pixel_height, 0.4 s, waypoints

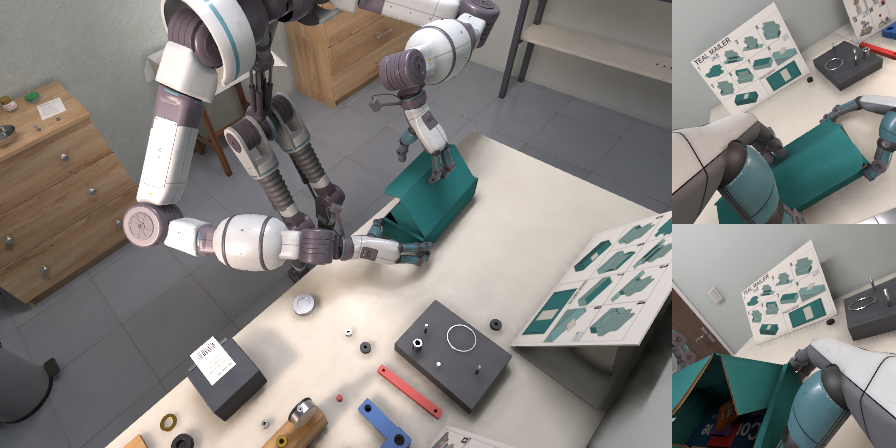R 96 864 655, 59 46 67, 75 0 -66, 119, tips 22 -20 148, 30 130 152, 6 127 155. L 143 735 786, -14 98 12, -74 -19 64, 83, tips 22 -9 154, 30 -111 155, 6 -112 154. Base. Camera 907, -8 77 63, 99 10 0

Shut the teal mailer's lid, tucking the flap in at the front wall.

R404235043501501499495t498507502i500489503m500494501 L418166168500500500489t500495499i499507500m500505500 B500500500
